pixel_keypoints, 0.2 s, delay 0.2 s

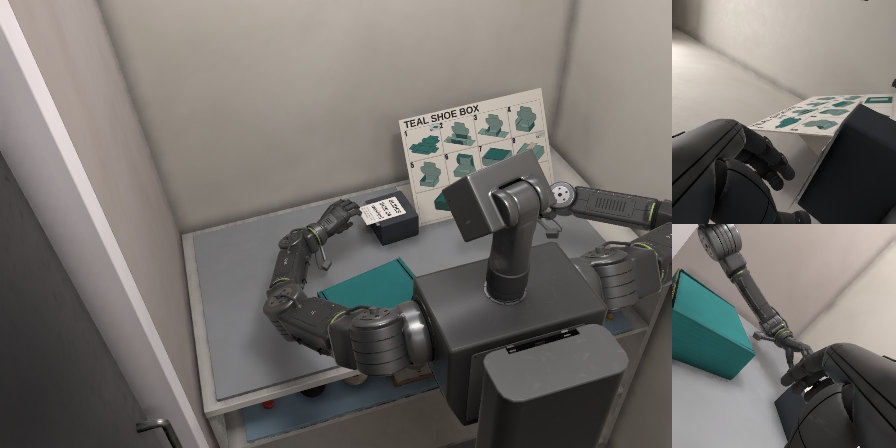R 365 32 1518, -38 65 66, -92 -35 -18, 70, tips 13 -2 104, 18 81 106, 3 81 105, -11 81 102, -23 82 89. L 49 -15 1678, 54 -8 84, -51 76 40, 27, tips 12 -20 104, 17 -59 105, 3 -59 105, -11 -59 102, -23 -61 92. Base. Camera 1203, -9 -74 -67

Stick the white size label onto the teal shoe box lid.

R675469500664528501630507500t500499501i500500499m500500500r500500500l500500500 L497494501515500502525477500t500500500i500500500l500500500
